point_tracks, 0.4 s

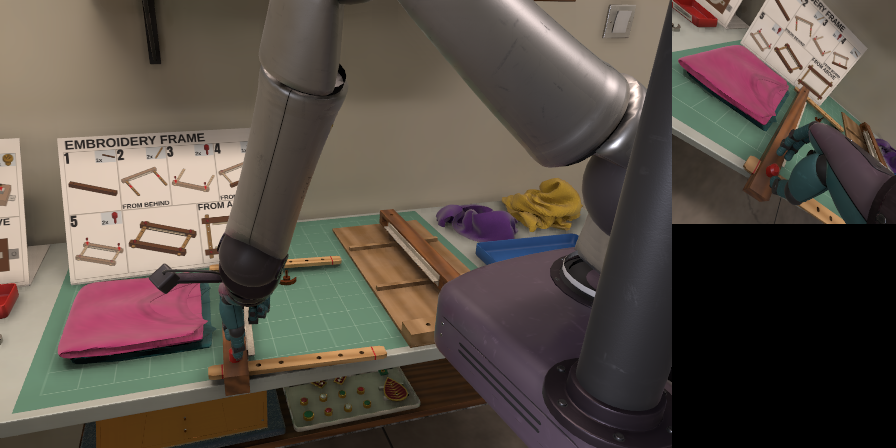R -149 175 767, -4 91 42, -27 -41 87, 30, tips 15 24 124, 23 69 125, 6 70 125, -10 40 66, -22 39 59. Base. Camera 538, 2 -92 -40
0: (232.2, 270.2, 0.717)
1: (237.2, 350.6, 0.745)
2: (233.7, 329.9, 0.789)
3: (0.015, 0.024, 0.124)
4: (0.023, 0.069, 0.125)
5: (0.006, 0.070, 0.125)
6: (-0.010, 0.040, 0.066)
7: (-0.022, 0.039, 0.059)
base: (0.000, 0.000, 0.000)

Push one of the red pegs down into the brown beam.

0: (229.8, 260.3, 0.727)
1: (234.7, 339.9, 0.756)
2: (231.4, 320.1, 0.799)
4: (0.024, 0.070, 0.126)
7: (-0.021, 0.039, 0.059)
